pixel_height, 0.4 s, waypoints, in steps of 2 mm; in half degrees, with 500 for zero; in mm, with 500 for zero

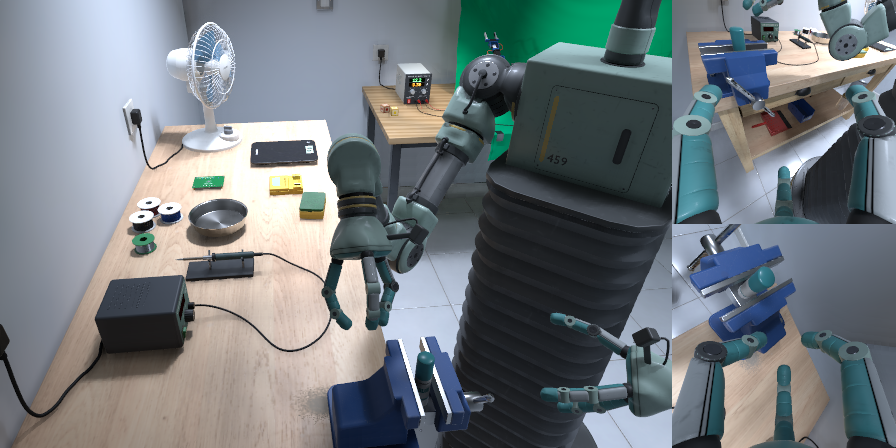R 46 504 526, 8 75 -65, -77 -37 -52, 45, tips 0 -31 147, 27 16 147, -26 15 147. L 339 588 498, -84 34 42, 17 -57 80, 142, tips 0 82 147, 71 -41 147, -71 -41 147. Camera 1579, 0 54 84, 100 0 0

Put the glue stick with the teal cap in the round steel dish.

R428336538525477514501t500500500i500500500m500500500 L559372495500500500500t500500500i500500500
